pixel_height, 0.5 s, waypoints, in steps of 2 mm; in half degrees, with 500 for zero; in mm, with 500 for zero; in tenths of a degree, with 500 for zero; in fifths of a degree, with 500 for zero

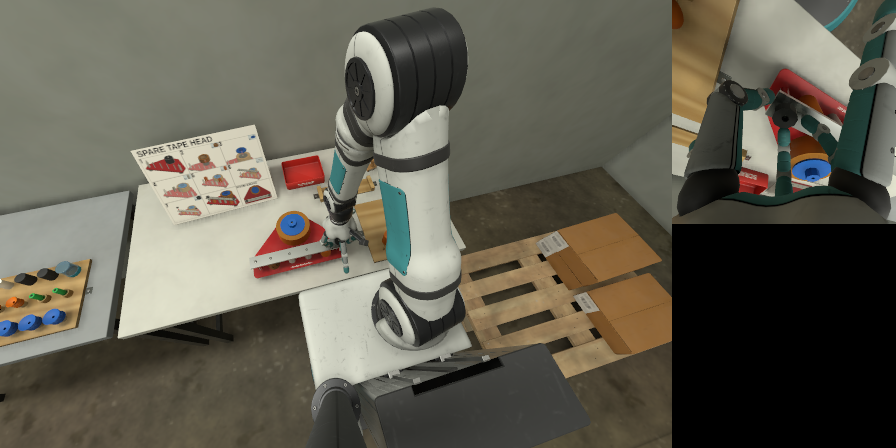R 13 793 379, 1 100 0, -99 1 13, 47, tips 0 -32 146, 111 -36 131, 18 26 147, -18 25 146, -112 -37 129. Base. Head -15 61. Camera 1776, 0 87 49, 100 0 0

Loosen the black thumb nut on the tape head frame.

R338239492501620500501i501499499m500500500r500500500l499500499 B500500500
